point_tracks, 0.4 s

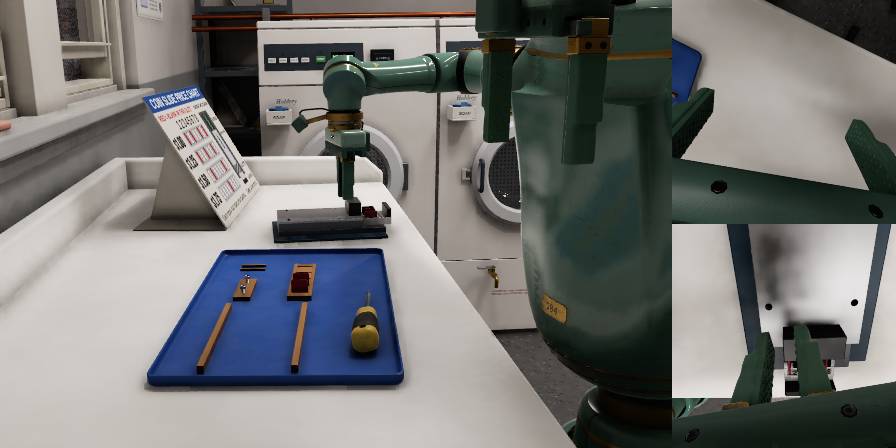R 18 -61 1325, 2 97 25, -29 -23 93, 18. L 151 -67 531, 1 97 25, 25 24 -94, 110. Base. Camera 355, -2 -97 -25
0: (343.7, 128.0, 1.295)
1: (347.8, 192.9, 1.307)
2: (341.7, 189.1, 1.342)
10: (541.7, -30.9, 0.501)
11: (581.7, 146.7, 0.470)
12: (493.0, 126.3, 0.592)
base: (0.000, 0.000, 0.000)

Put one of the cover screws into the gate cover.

0: (331.0, 132.3, 1.248)
1: (338.4, 199.2, 1.263)
2: (326.6, 195.7, 1.293)
10: (542.0, -31.0, 0.501)
11: (581.9, 146.5, 0.470)
12: (493.2, 126.1, 0.592)
